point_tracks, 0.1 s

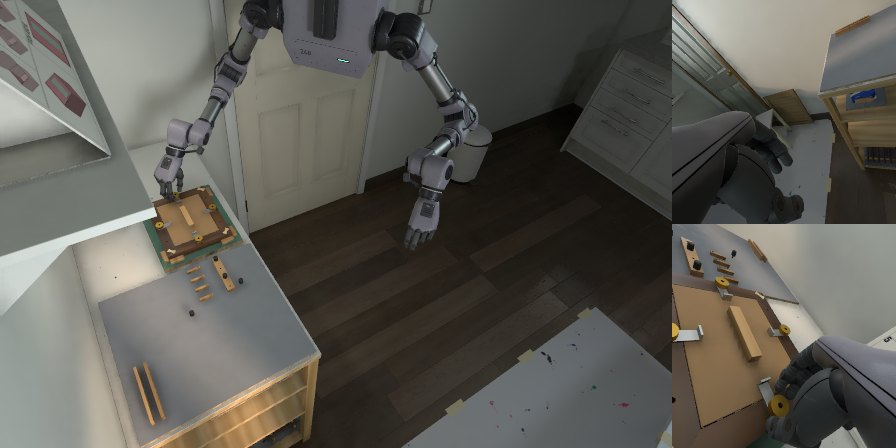R -578 -113 1509, -9 69 72, -36 65 -67, 28, tips 14 26 124, 22 69 126, 5 69 125, -12 42 60, -27 38 55. L 226 44 1264, -9 68 73, 31 -68 66, 34, tips 15 -23 124, 23 -71 125, 5 -71 125, -11 -40 66, -27 -38 60. Base. Camera 1142, 8 -67 -73
0: (168.1, 165.4, 1.423)
1: (178.7, 187.7, 1.525)
2: (170.5, 195.7, 1.493)
3: (0.014, 0.026, 0.124)
4: (0.022, 0.069, 0.126)
5: (0.005, 0.069, 0.125)
6: (-0.012, 0.042, 0.060)
7: (-0.027, 0.038, 0.055)
10: (419.4, 209.8, 1.176)
11: (411.7, 231.4, 1.282)
12: (408.3, 243.9, 1.246)
13: (0.015, -0.023, 0.124)
14: (0.023, -0.071, 0.125)
15: (0.005, -0.071, 0.125)
16: (-0.011, -0.040, 0.066)
17: (-0.027, -0.038, 0.060)
base: (0.000, 0.000, 0.000)

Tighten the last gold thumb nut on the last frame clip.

0: (167.1, 165.0, 1.422)
1: (175.8, 187.0, 1.525)
2: (172.7, 196.0, 1.491)
3: (0.014, 0.025, 0.124)
5: (0.005, 0.068, 0.125)
6: (-0.012, 0.040, 0.065)
7: (-0.027, 0.037, 0.059)
10: (419.3, 209.8, 1.176)
11: (411.7, 231.4, 1.281)
12: (408.3, 244.0, 1.245)
15: (0.005, -0.071, 0.124)
17: (-0.027, -0.038, 0.059)
